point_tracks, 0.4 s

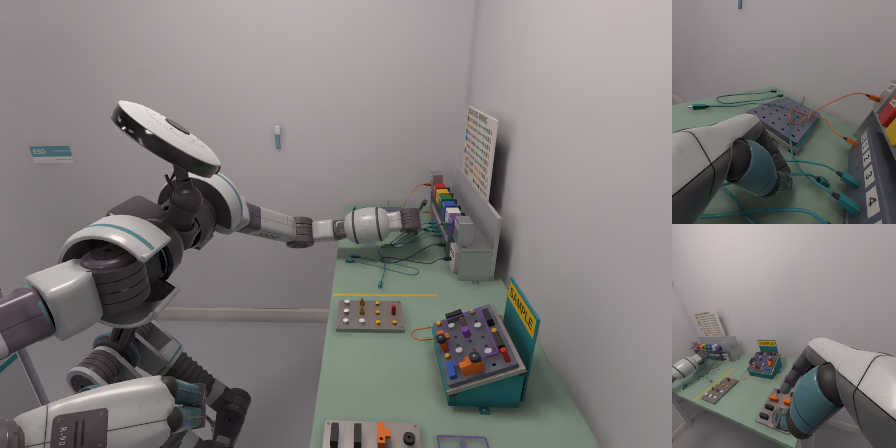R -194 217 471, 7 37 93, 98 -18 0, 13, tips 22 34 153, 23 81 155, 8 54 93. L 349 33 1784, 58 42 70, 68 23 -70, 0, tips 21 -51 154, 25 -67 155, 8 -54 93. Base. Camera 786, -4 -92 -40
0: (112.3, 412.4, 0.360)
1: (158.3, 407.4, 0.472)
2: (185.5, 402.5, 0.471)
3: (0.022, 0.034, 0.153)
4: (0.023, 0.081, 0.155)
5: (0.008, 0.054, 0.093)
10: (400.0, 218.8, 1.700)
11: (414.3, 230.8, 1.777)
12: (410.6, 229.7, 1.791)
13: (0.021, -0.051, 0.154)
14: (0.025, -0.067, 0.155)
15: (0.008, -0.054, 0.093)
base: (0.000, 0.000, 0.000)

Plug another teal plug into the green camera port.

0: (112.2, 412.3, 0.360)
1: (158.2, 407.3, 0.472)
2: (185.5, 402.4, 0.472)
10: (400.2, 217.4, 1.699)
11: (414.5, 229.5, 1.775)
12: (410.9, 228.4, 1.789)
13: (0.023, -0.066, 0.148)
14: (0.028, -0.051, 0.150)
15: (0.009, -0.054, 0.086)
